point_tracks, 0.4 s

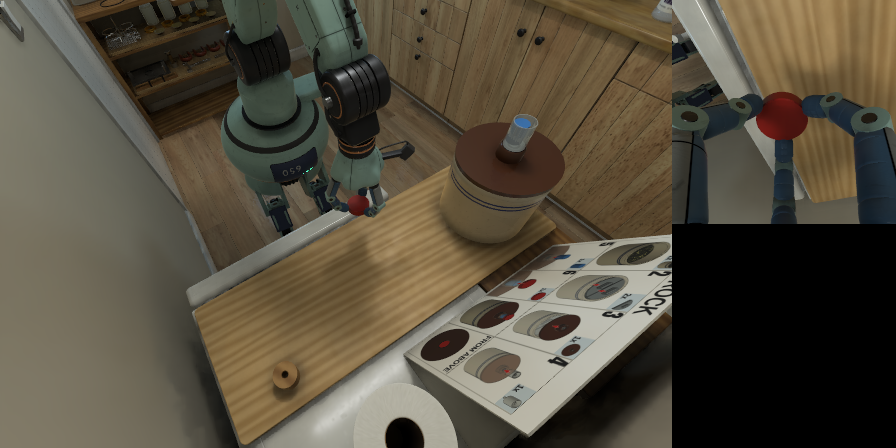R 46 -42 636, 8 56 83, -29 81 -51, 39, tips 0 -29 146, 22 13 146, -24 14 146. Base. Camera 647, -8 -56 -83
0: (356.3, 159.1, 0.537)
1: (361.4, 191.2, 0.651)
2: (353.9, 213.6, 0.621)
3: (0.000, -0.029, 0.146)
4: (0.022, 0.013, 0.146)
5: (-0.024, 0.014, 0.146)
base: (0.000, 0.000, 0.000)

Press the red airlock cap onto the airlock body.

0: (356.2, 122.0, 0.473)
1: (360.8, 167.4, 0.584)
2: (354.6, 185.0, 0.562)
3: (0.000, -0.011, 0.139)
4: (0.001, 0.001, 0.135)
5: (-0.004, 0.002, 0.137)
